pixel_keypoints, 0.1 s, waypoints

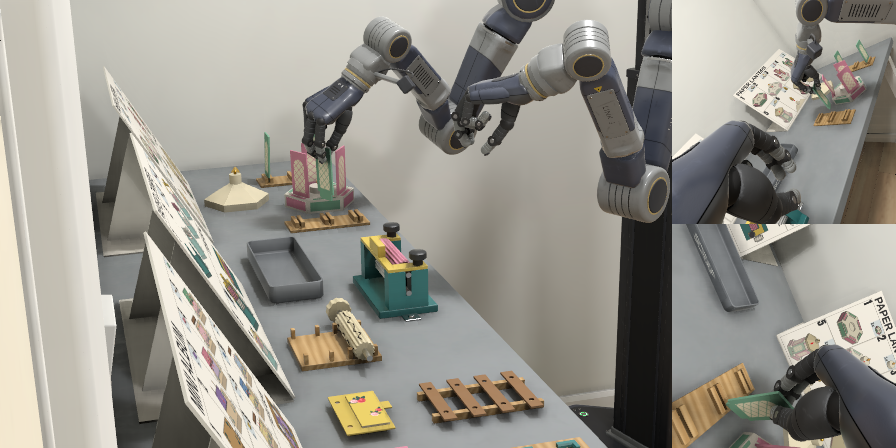R -23 -130 2054, -17 84 52, -79 20 -58, 0, tips 15 39 124, 24 54 126, 7 53 125, -10 41 58, -22 41 53. L 224 -129 1765, -26 85 46, 82 44 -36, 16, tips 15 -31 125, 23 -63 126, 7 -62 125, -10 -40 66, -21 -39 59. Base. Camera 630, -4 -95 -30

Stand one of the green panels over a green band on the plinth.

R500298507490385505483389503t501508497i499496499m499498498r500500500l500500500 L663273500651385500628369501t500500500i500500500m500500500r500500500l501500499 B500500500
